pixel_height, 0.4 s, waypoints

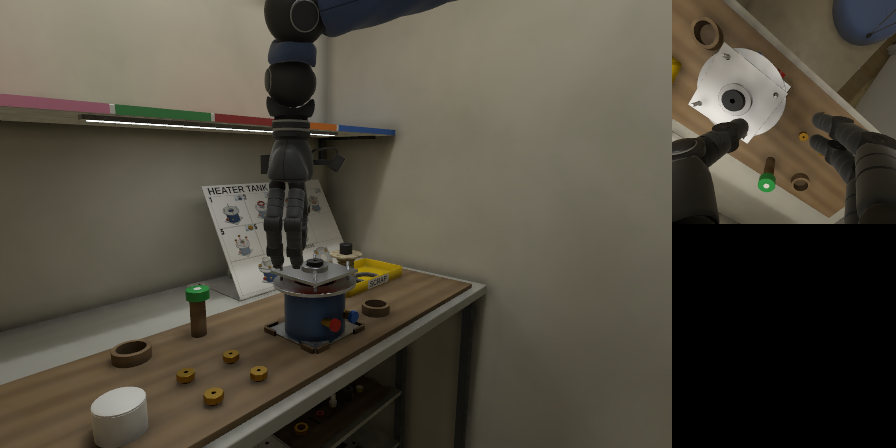R -71 152 644, 0 100 1, -10 1 -99, 78, tips 0 -56 177, 15 44 178, -15 45 179. Base. Camera 344, 0 17 99, 100 -1 0

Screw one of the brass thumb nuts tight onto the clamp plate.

R277254190499466500469t500517500i500487500m500482500 B500500500
